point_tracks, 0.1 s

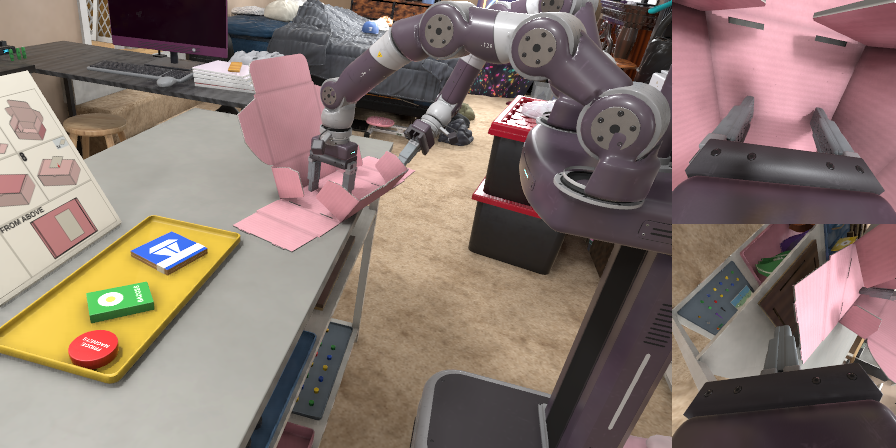R 179 -168 1370, -62 77 -11, -31 -37 -88, 0. L -14 -75 1125, -10 88 47, -83 -33 45, 80. Base. Camera 1283, 10 -88 -47
0: (425.1, 130.3, 1.383)
1: (399.8, 164.4, 1.378)
2: (398.4, 160.9, 1.361)
10: (333.8, 140.1, 1.069)
11: (311.1, 183.7, 1.148)
12: (347.1, 197.0, 1.103)
base: (0.000, 0.000, 0.000)

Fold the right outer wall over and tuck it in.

0: (420.6, 142.1, 1.383)
1: (395.4, 176.3, 1.379)
2: (393.9, 173.0, 1.362)
10: (333.8, 142.2, 1.070)
11: (311.1, 185.5, 1.149)
12: (347.0, 198.9, 1.105)
